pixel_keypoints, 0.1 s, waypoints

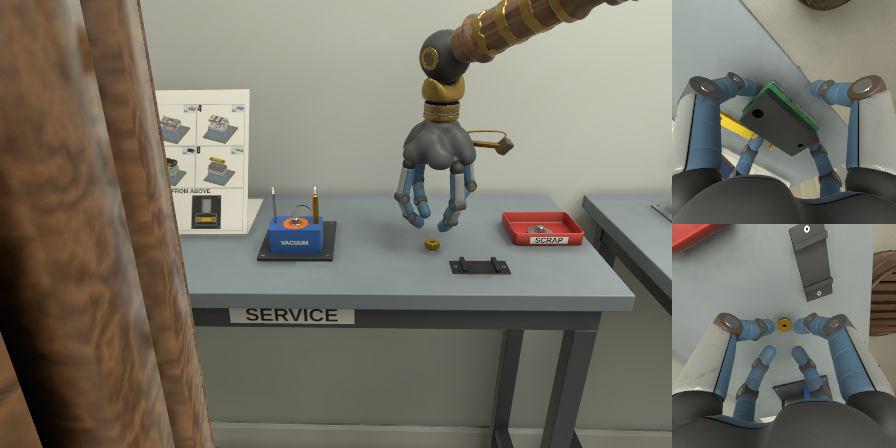R 181 -15 951, 2 90 43, -93 18 -33, 43, tips 0 -31 179, 31 0 179, 0 32 179, -31 0 179. L -428 66 910, 2 90 43, -3 43 -90, 103, tips 0 61 179, 63 0 179, 0 -62 178, -63 0 179. Base. Camera 465, -2 -90 -43

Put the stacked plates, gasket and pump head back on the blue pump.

R601392500610482499583490501t500500500i501500500m500500500r500500500 L242461500240583497274529503t500500500i499500500m500500500r500500500 B500500500
